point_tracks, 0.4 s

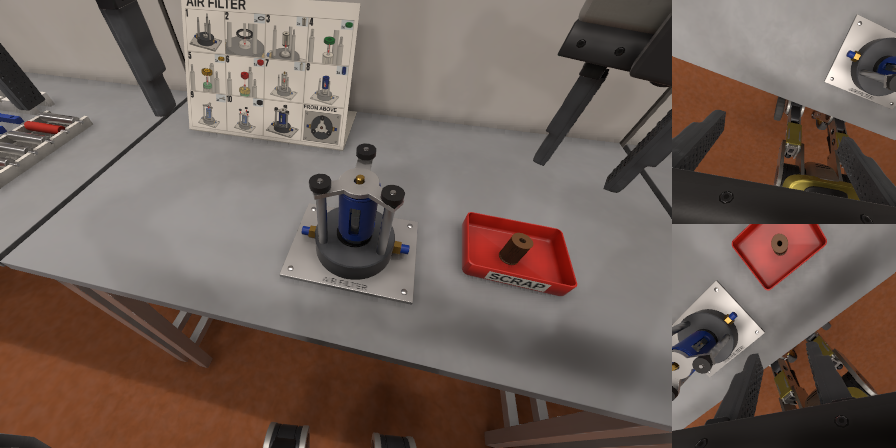R 206 -53 236, 0 64 77, 77 49 -41, 44. L -204 -107 235, 0 64 77, 100 7 -6, 110. Base. Head 5 50. Camera 425, 0 -64 -77
0: (741.0, -32.9, 0.144)
1: (541.9, 145.0, 0.249)
2: (628.7, 175.7, 0.223)
10: (-70.1, -143.6, 0.143)
11: (164.3, 96.4, 0.231)
12: (15.1, 90.2, 0.239)
base: (0.000, 0.000, 0.000)
head: (0.086, 0.873)

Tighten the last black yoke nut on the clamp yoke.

0: (782.0, -36.6, 0.138)
1: (559.9, 152.9, 0.239)
2: (651.6, 172.8, 0.222)
10: (-70.9, -144.7, 0.143)
11: (164.0, 96.0, 0.231)
12: (14.7, 89.7, 0.238)
head: (0.086, 0.871)
